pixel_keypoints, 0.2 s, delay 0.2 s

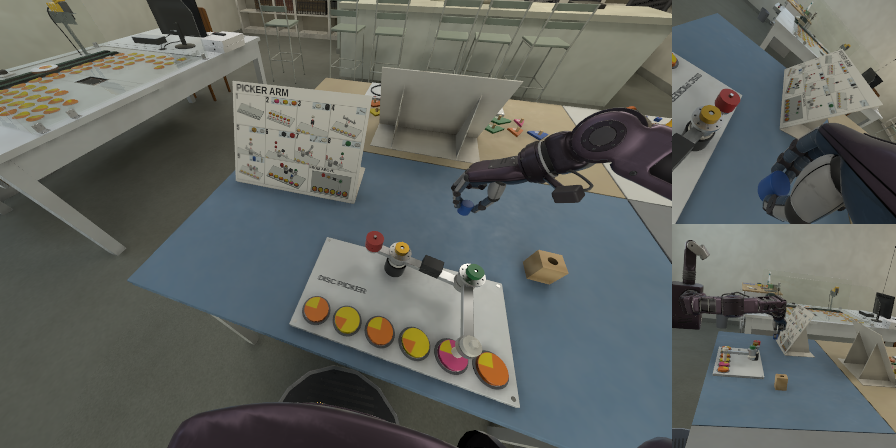R 267 -40 457, 1 62 78, -80 -46 37, 17, tips 12 23 104, 20 54 105, 5 52 105, -8 36 47, -18 35 43. Base. Camera 512, 0 -63 -78

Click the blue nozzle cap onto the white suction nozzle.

R681460313645535363632532340t501514496i499493498m500493497r500499500l500500500 B500500500
